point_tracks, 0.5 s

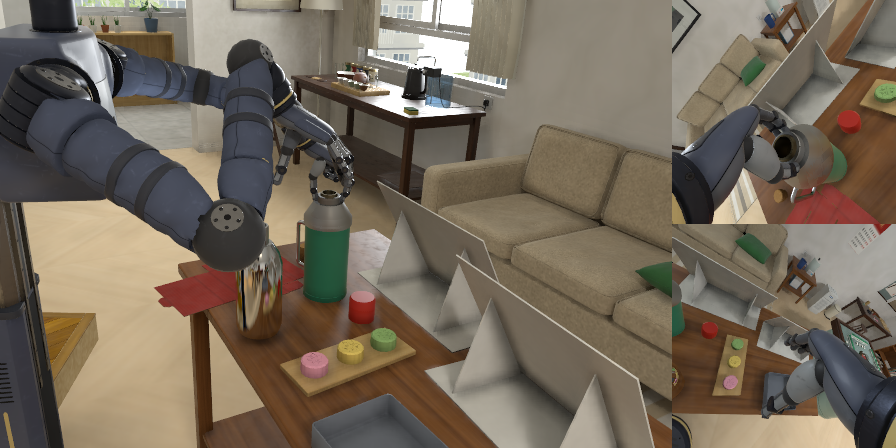R -44 -80 1036, -5 92 38, 98 -3 20, 96, tips 15 -12 123, 21 106 124, 4 106 125, -13 107 122, -28 104 102. L -15 -69 1439, -5 93 37, -99 1 -16, 47, tips 15 -14 124, 24 -75 125, 5 -77 125, -10 -42 56, -22 -41 51. Camera 749, 5 -92 -38
0: (312.1, 108.5, 0.991)
1: (276.8, 177.7, 1.024)
2: (342.4, 176.4, 1.048)
3: (0.015, -0.012, 0.123)
4: (0.021, 0.106, 0.124)
5: (0.004, 0.106, 0.125)
6: (-0.013, 0.107, 0.122)
7: (-0.028, 0.104, 0.102)
10: (331.2, 146.4, 1.394)
11: (315.1, 194.7, 1.433)
12: (342.4, 194.6, 1.444)
13: (0.015, -0.014, 0.124)
14: (0.024, -0.075, 0.125)
15: (0.005, -0.077, 0.125)
16: (-0.010, -0.042, 0.056)
17: (-0.022, -0.041, 0.051)

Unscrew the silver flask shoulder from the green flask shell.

0: (312.7, 108.8, 0.990)
1: (277.3, 178.0, 1.024)
2: (342.9, 176.7, 1.047)
10: (331.3, 146.4, 1.392)
11: (323.1, 197.5, 1.416)
12: (334.9, 191.9, 1.457)
13: (0.017, -0.037, 0.119)
14: (0.022, -0.063, 0.123)
15: (0.005, -0.065, 0.121)
